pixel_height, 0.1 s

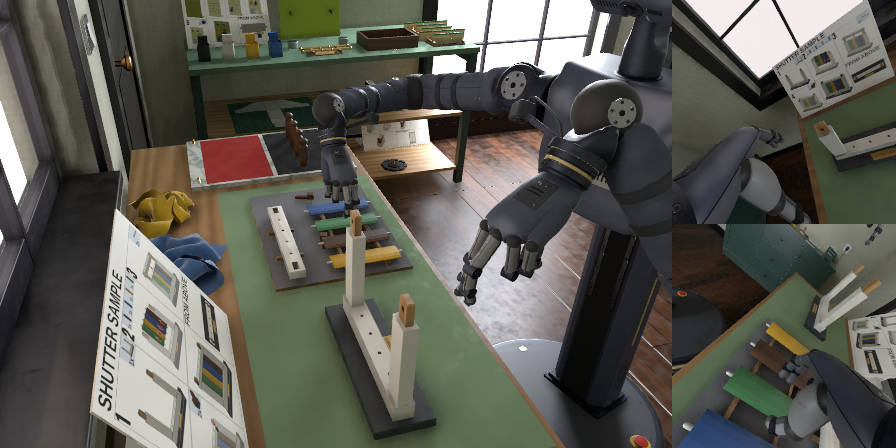R 19 648 1139, -2 100 7, 26 8 -96, 55, tips 15 12 125, 24 82 125, 6 82 125, -10 40 66, -21 39 59. L 203 419 557, 0 100 0, 86 0 52, 96, tips 15 12 123, 23 -106 124, 6 -106 125, -10 -40 66, -22 -39 60. Base. Camera 718, 0 52 85, 100 0 0

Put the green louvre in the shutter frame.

R344203070500499500501t500500500i500500500m500500500r500500500l500500500 L501275299t500500500i499500500m500500500r500500501l501500500
